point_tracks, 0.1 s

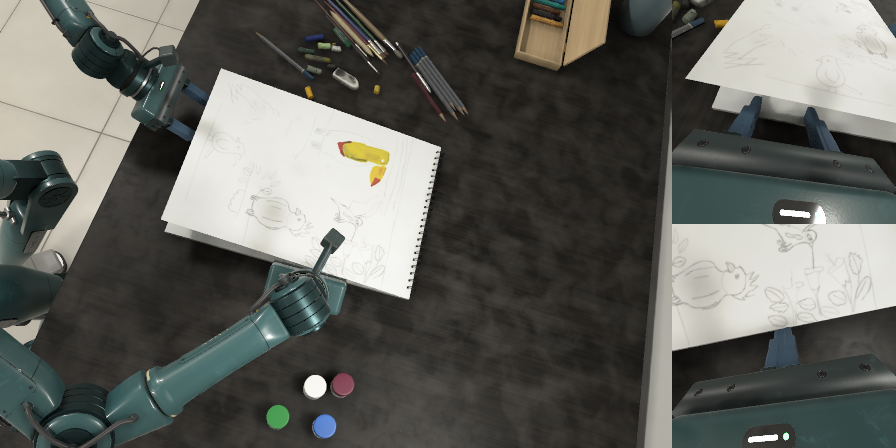R -43 81 966, 1 -11 99, 96 27 2, 0. L -225 -176 1050, 70 43 57, -25 89 -38, 60. Camera 957, 11 -36 -93
0: (303.7, 289.6, 0.847)
1: (302.5, 271.6, 0.966)
2: (314.4, 274.9, 0.966)
10: (146.9, 84.3, 0.982)
11: (199.2, 142.2, 1.035)
12: (214.2, 104.4, 1.065)

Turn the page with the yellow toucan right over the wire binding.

0: (300.9, 302.4, 0.849)
1: (303.3, 271.6, 0.965)
2: (315.3, 274.9, 0.965)
10: (147.9, 86.3, 0.990)
11: (199.1, 144.0, 1.044)
12: (213.8, 106.6, 1.075)
